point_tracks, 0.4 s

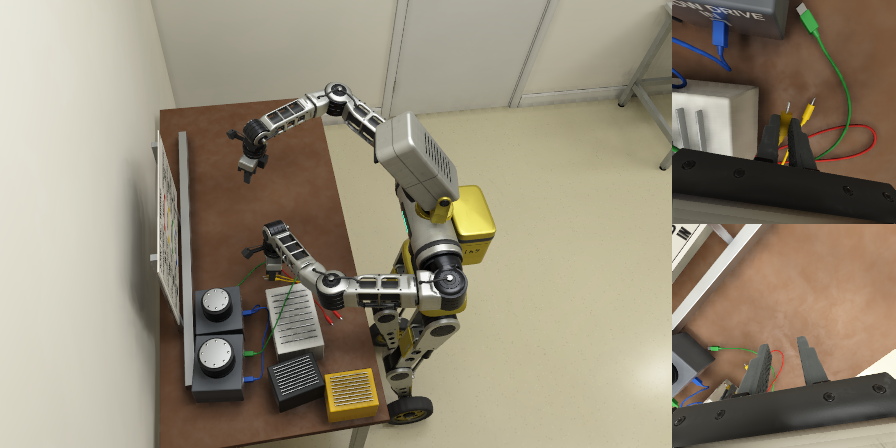R -274 -156 1845, -21 52 83, 34 -75 56, 33. L -205 162 1853, -13 67 73, -10 -74 66, 12. Base. Camera 1704, 5 -58 -81
0: (252.5, 150.5, 1.746)
1: (245.6, 180.0, 1.830)
2: (252.6, 168.2, 1.860)
10: (272.8, 250.0, 1.765)
11: (270.8, 269.7, 1.864)
12: (271.1, 277.7, 1.843)
base: (0.000, 0.000, 0.000)

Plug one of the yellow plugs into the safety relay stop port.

0: (252.6, 150.5, 1.745)
1: (245.6, 180.0, 1.830)
2: (252.7, 168.2, 1.860)
10: (272.0, 245.1, 1.734)
11: (266.2, 266.0, 1.828)
12: (266.4, 271.2, 1.815)
